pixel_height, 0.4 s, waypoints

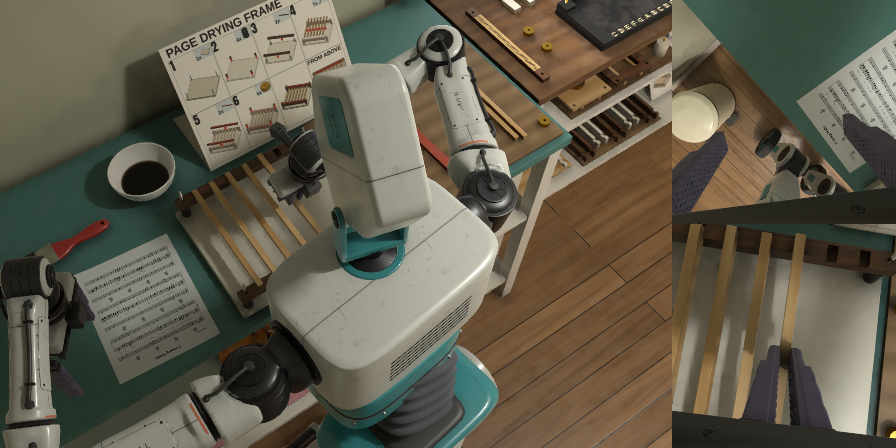R -114 1345 949, -19 94 28, 83 0 56, 11. L -458 1224 542, 0 100 0, -2 0 100, 128. Base. Camera 1438, -1 84 55, 100 2 0

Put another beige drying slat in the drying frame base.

R293198082500500500496 L079351213 B500500500
